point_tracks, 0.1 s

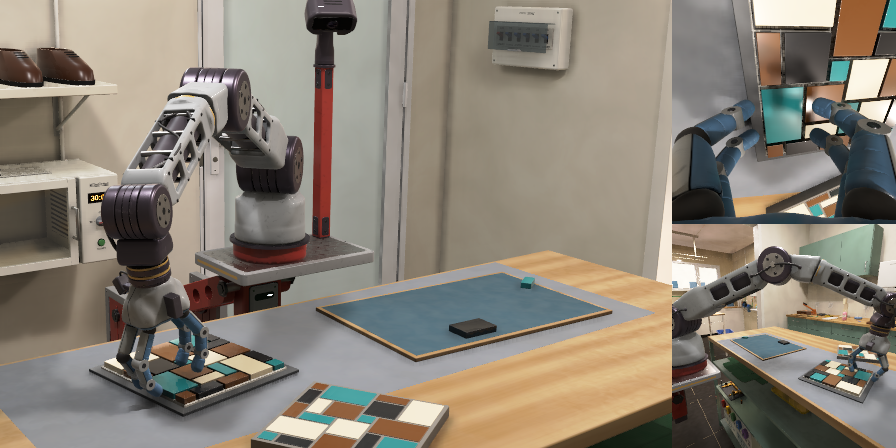R -245 215 1368, 10 93 37, 66 -34 67, 58, tips 18 -37 146, 18 37 146, -18 37 146, -18 -37 146. Camera 570, 2 -97 -23
0: (153.2, 296.9, 1.324)
1: (146.2, 382.7, 1.342)
2: (188.1, 358.8, 1.394)
3: (0.018, -0.037, 0.146)
4: (0.018, 0.037, 0.146)
5: (-0.018, 0.037, 0.146)
6: (-0.018, -0.037, 0.146)

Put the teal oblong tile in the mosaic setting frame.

0: (152.8, 282.0, 1.319)
1: (140.4, 371.3, 1.330)
2: (192.8, 342.1, 1.396)
3: (0.018, -0.049, 0.146)
4: (0.018, 0.049, 0.146)
5: (-0.018, 0.049, 0.146)
6: (-0.018, -0.049, 0.146)
